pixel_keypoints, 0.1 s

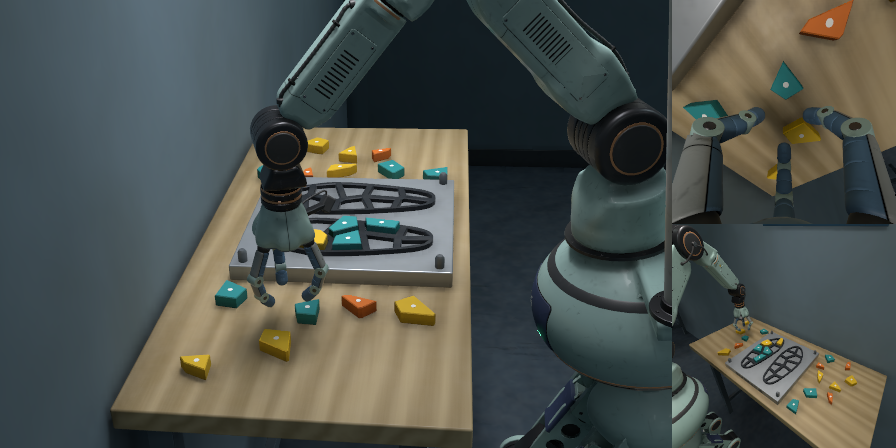R -76 99 1329, 1 87 49, 24 47 -85, 50, tips 0 -33 147, 28 17 146, -29 17 147. Base. Camera 784, -4 -88 -47

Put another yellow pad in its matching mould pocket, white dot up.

R436532481437615483446656479t500499500i500500500m500500500 B500500500
